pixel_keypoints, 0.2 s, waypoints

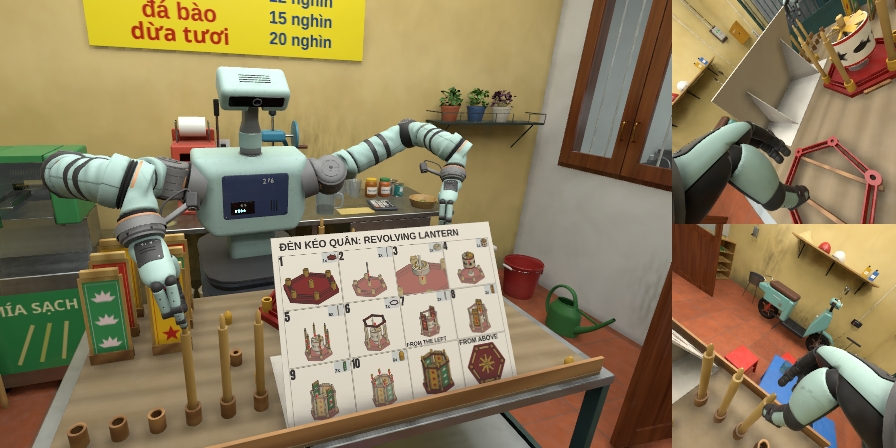R -217 127 558, 21 89 41, 35 32 -88, 16, tips 13 20 104, 13 59 105, 5 36 62. L 274 1 1014, -4 94 33, 21 -31 93, 40, tips 13 -13 104, 18 -66 105, 4 -66 105. Base. Camera 510, 3 -94 -33

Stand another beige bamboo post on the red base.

R313541510346641505346658513t500500500i500499500m500500500 L611431500604493503605506496t500500500i500500500m500499500 B500500500
